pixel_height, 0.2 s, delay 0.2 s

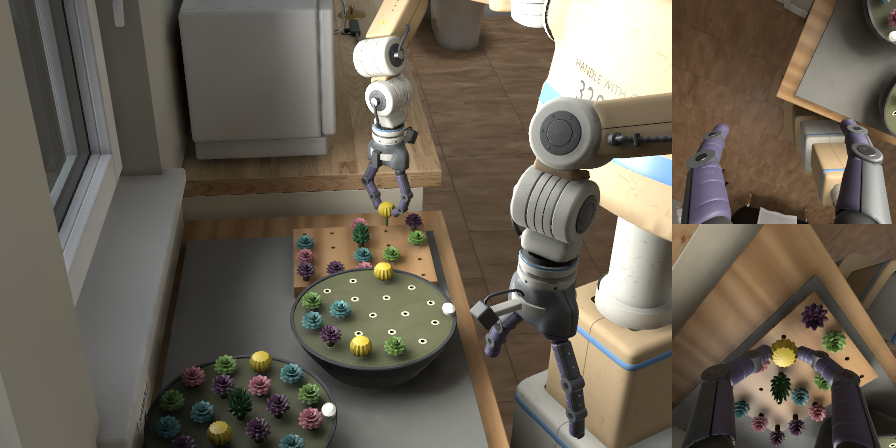R 83 888 1502, -1 100 -1, 74 0 -67, 27, tips 0 -22 145, 0 21 146. L 208 682 757, 0 100 0, -47 0 88, 126, tips 0 75 146, 0 -74 147. Base. Camera 982, -1 53 85, 100 2 0

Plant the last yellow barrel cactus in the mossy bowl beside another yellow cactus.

R385179165500494499485t500524489i500465482 L532383300500500500500 B500500500
